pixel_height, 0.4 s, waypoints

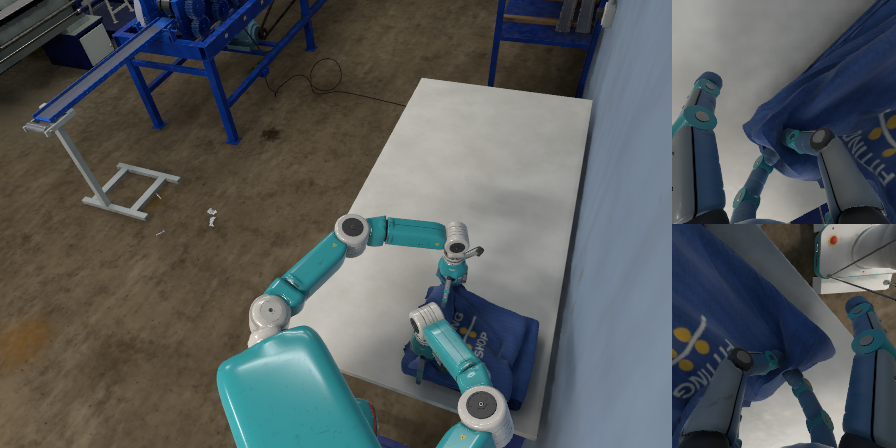R 112 1291 664, 2 100 7, -92 0 40, 2, tips 0 -9 121, 75 0 122, 0 7 119, -75 0 122. L 214 1288 899, 0 100 0, 92 0 -39, 2, tips 0 5 121, 76 0 122, 0 -10 120, -85 0 118. Base. Camera 1425, -8 74 67, 99 11 0

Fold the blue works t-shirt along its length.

R426353144500500500498t500513492i501500500m500484490r500500500 L450280148499501500498t500487491i500500500m500518488r499500500 B500500500
